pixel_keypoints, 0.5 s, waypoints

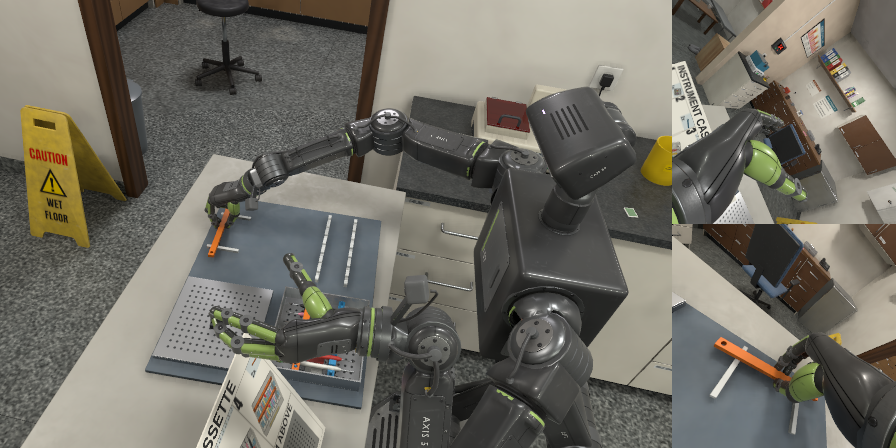R -291 -3 1313, -19 70 69, -97 -24 -3, 9, tips 15 35 125, 24 58 126, 6 60 125, -10 40 61, -21 39 55. L -99 80 638, -73 -54 42, 68 -53 50, 96, tips 15 12 123, 21 -106 124, 4 -106 125, -13 -107 122, -28 -104 102. Base. Camera 1839, 9 -72 -69

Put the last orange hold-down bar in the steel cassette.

R390430474392485476384482476t501517494i498491496m500493497r500501496l500501497 L489686500454555500384637500 B500500500
